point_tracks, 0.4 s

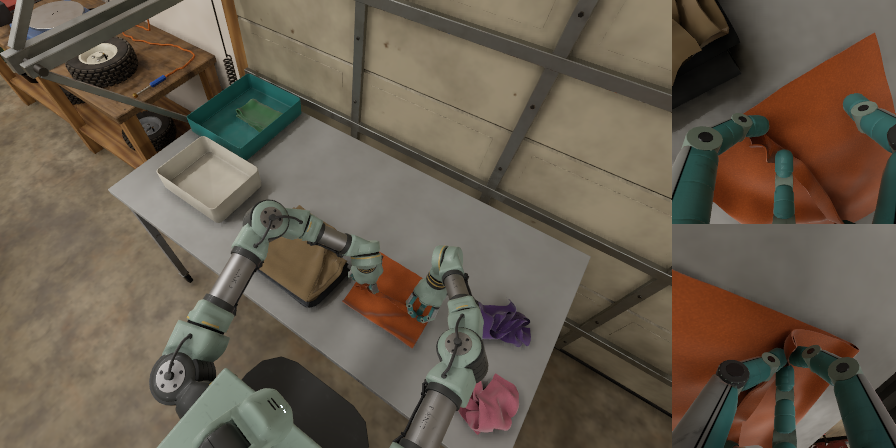R 252 274 1153, -19 75 64, -56 45 -69, 3, tips 0 -5 148, 9 7 148, -10 7 147. L 103 179 1215, 11 43 90, 58 -76 30, 60, tips 0 66 146, 21 -12 146, -21 -12 146. Base. Camera 1959, 0 -56 -83
0: (431.3, 287.9, 1.076)
1: (419.2, 310.6, 1.161)
2: (416.0, 315.4, 1.145)
3: (0.000, -0.005, 0.148)
4: (0.009, 0.007, 0.148)
5: (-0.010, 0.007, 0.147)
10: (365.8, 266.5, 1.107)
11: (373.9, 269.0, 1.227)
12: (360.1, 288.9, 1.203)
13: (0.000, 0.066, 0.146)
14: (0.021, -0.012, 0.146)
15: (-0.021, -0.012, 0.146)
base: (0.000, 0.000, 0.000)

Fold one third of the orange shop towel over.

0: (431.7, 287.1, 1.080)
1: (419.1, 310.6, 1.162)
2: (416.5, 314.6, 1.148)
3: (0.000, 0.005, 0.143)
4: (-0.002, -0.001, 0.142)
5: (0.000, 0.000, 0.141)
10: (365.8, 266.5, 1.107)
11: (373.8, 268.9, 1.227)
12: (360.1, 288.9, 1.203)
14: (0.022, -0.013, 0.147)
15: (-0.021, -0.013, 0.147)
